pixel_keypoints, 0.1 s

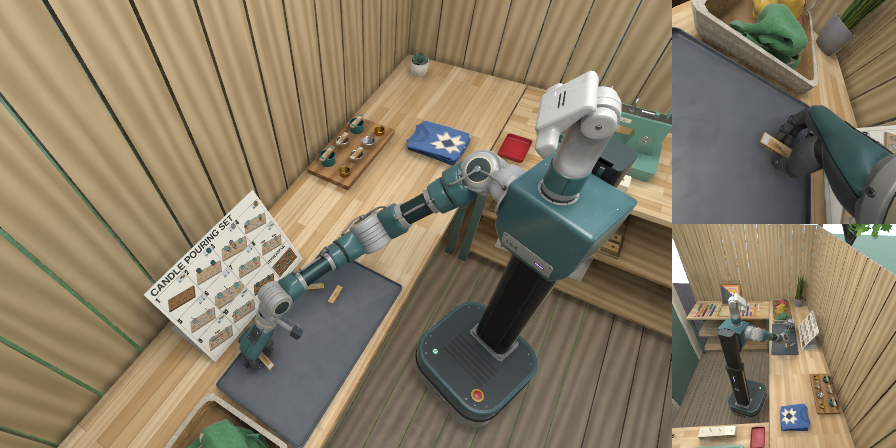R -208 384 1196, 7 61 79, -70 59 -39, 23, tips 15 28 125, 24 65 126, 7 66 125, -10 40 66, -21 39 60. Base. Camera 1187, -6 -61 -79

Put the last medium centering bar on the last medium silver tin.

R417674500430694496424701503t500505500i500495500m500492500r500500500l500500500 B500500500
